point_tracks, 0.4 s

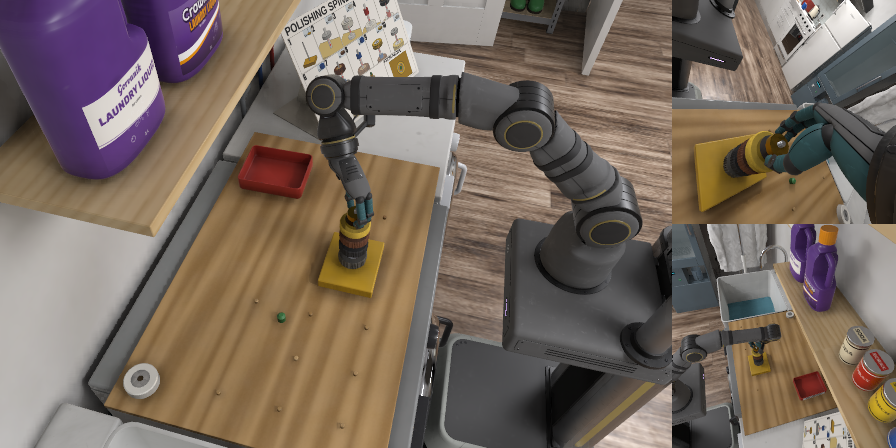R 36 -21 960, -2 64 77, 38 71 -59, 30, tips 12 18 104, 20 61 105, 5 61 105. Base. Camera 902, 3 -64 -76
0: (358.4, 163.3, 0.868)
1: (349.3, 201.9, 0.974)
2: (360.5, 221.2, 0.945)
3: (0.012, 0.018, 0.104)
4: (0.020, 0.061, 0.105)
5: (0.005, 0.061, 0.105)
base: (0.000, 0.000, 0.000)

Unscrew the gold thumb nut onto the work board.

0: (359.3, 163.0, 0.867)
1: (363.9, 200.5, 0.976)
2: (346.6, 222.4, 0.941)
3: (0.012, 0.011, 0.104)
4: (0.020, 0.067, 0.105)
5: (0.005, 0.066, 0.105)
